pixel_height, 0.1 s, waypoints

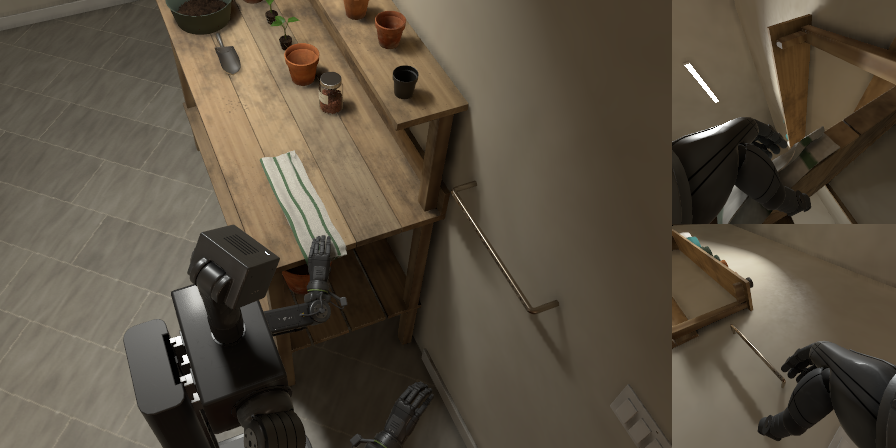R 186 1475 610, 66 42 62, 12 -87 47, 60, tips 12 3 104, 17 76 105, 3 76 105, -11 76 102, -23 74 92. L -33 1630 1143, 7 31 95, -3 95 -31, 60, tips 13 -3 105, 18 -75 105, 4 -76 105, -10 -76 103, -23 -74 92. Camera 1623, 0 80 60, 100 0 0

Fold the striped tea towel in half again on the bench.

R417398148500499500499t500500500i500499500m500499500r500499500l499502499 L327250000500500499499t500500500m500500500l500498499
